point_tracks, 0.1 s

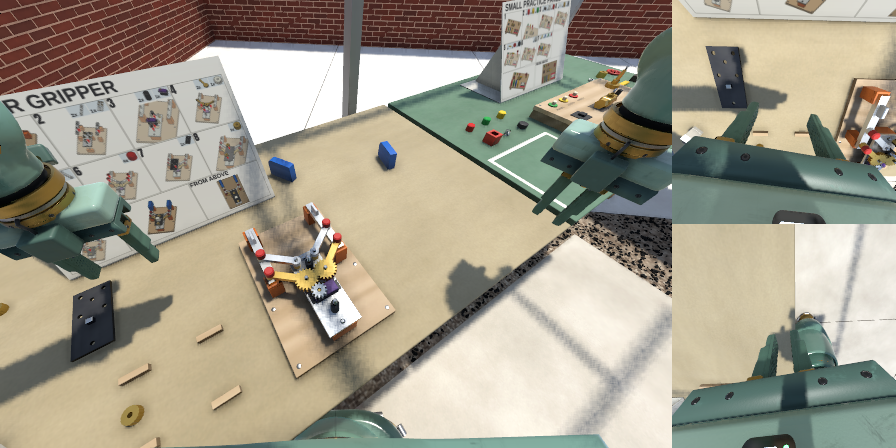R 333 -20 373, 0 62 78, 67 58 -46, 19. L -314 54 354, 1 62 79, 94 -28 21, 69. Base. Camera 431, 0 -62 -78
0: (624.1, 141.1, 0.279)
1: (537.7, 203.2, 0.382)
2: (565.0, 217.4, 0.364)
10: (40.8, 204.8, 0.259)
11: (153.3, 251.1, 0.363)
12: (85.5, 269.9, 0.345)
base: (0.000, 0.000, 0.000)

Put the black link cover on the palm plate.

0: (624.2, 141.1, 0.279)
1: (537.8, 203.2, 0.382)
2: (565.0, 217.4, 0.364)
10: (-18.7, 220.3, 0.249)
11: (116.1, 260.9, 0.356)
12: (37.6, 287.6, 0.330)
